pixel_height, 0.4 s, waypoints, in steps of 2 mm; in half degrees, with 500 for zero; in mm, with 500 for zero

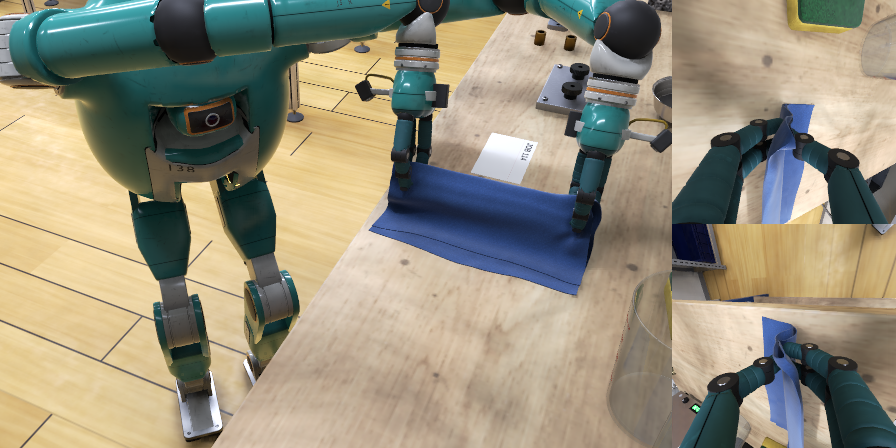R 93 551 774, -7 89 -45, 36 44 82, 0, tips 0 -6 143, 12 7 145, -12 7 145. L 305 550 683, -16 90 -40, -35 -44 -83, 0, tips 0 6 143, 12 -7 145, -12 -7 145. Camera 1505, 0 63 78, 100 1 0

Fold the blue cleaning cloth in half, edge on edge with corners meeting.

R410182465500500499501t500506497i500495498m500495497 L576221464500501500500t500493497i500507497m500507497
